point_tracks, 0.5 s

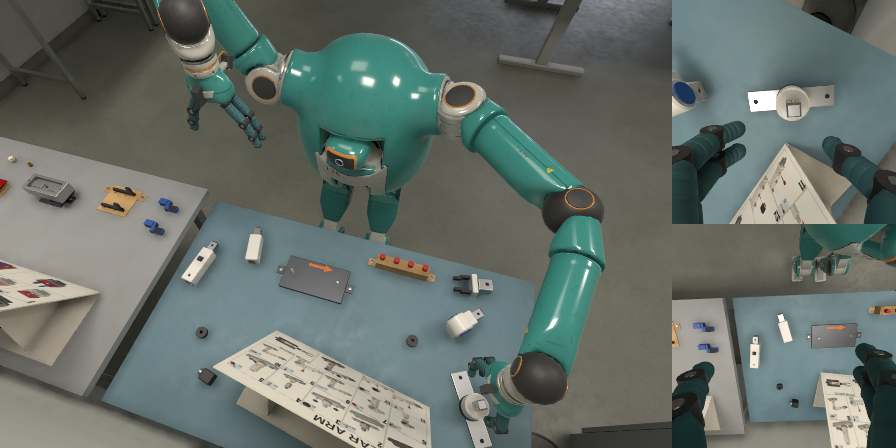R -230 -194 756, 1 53 85, 96 23 -16, 126, tips 0 -75 146, 12 74 147, -12 74 147. L 300 349 735, 0 52 86, 5 85 -52, 71, tips 0 45 146, 12 -43 146, -12 -43 146. Base. Camera 967, -1 -52 -85
0: (206.7, 80.7, 0.654)
1: (193.6, 123.4, 0.768)
2: (257.1, 136.9, 0.744)
3: (0.000, -0.075, 0.146)
4: (0.012, 0.074, 0.147)
5: (-0.012, 0.074, 0.147)
10: (506.3, 387.0, 0.632)
11: (488.6, 420.1, 0.711)
12: (477.0, 370.7, 0.759)
13: (0.000, 0.045, 0.146)
14: (0.012, -0.043, 0.146)
15: (-0.012, -0.043, 0.146)
base: (0.000, 0.000, 0.000)

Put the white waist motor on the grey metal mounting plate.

0: (206.6, 80.7, 0.654)
1: (193.5, 123.4, 0.768)
2: (257.1, 136.9, 0.744)
10: (511.2, 398.3, 0.650)
11: (496.7, 429.1, 0.729)
12: (479.3, 381.0, 0.776)
14: (0.012, -0.044, 0.146)
15: (-0.012, -0.044, 0.146)
